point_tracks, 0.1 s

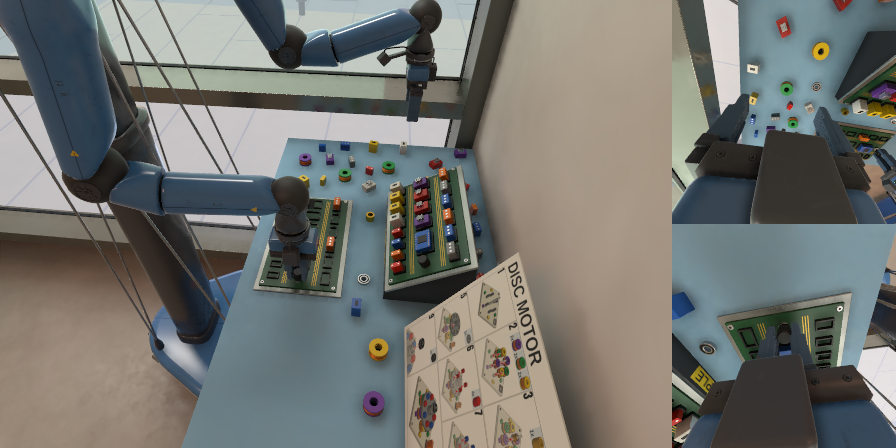R -85 107 901, 1 70 71, -99 -7 8, 21. L 202 -312 1078, 0 70 71, -10 71 -70, 94. Base. Camera 761, 0 -70 -72
0: (292.4, 234.2, 0.815)
1: (305.9, 271.8, 0.899)
2: (287.7, 270.3, 0.903)
10: (417.5, 61.0, 0.992)
11: (411.7, 116.9, 1.038)
12: (410.5, 94.9, 1.118)
base: (0.000, 0.000, 0.000)

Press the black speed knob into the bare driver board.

0: (292.6, 235.7, 0.818)
1: (301.2, 272.6, 0.903)
2: (292.3, 271.9, 0.905)
10: (417.6, 61.0, 0.992)
11: (411.8, 116.9, 1.038)
12: (410.6, 95.0, 1.117)
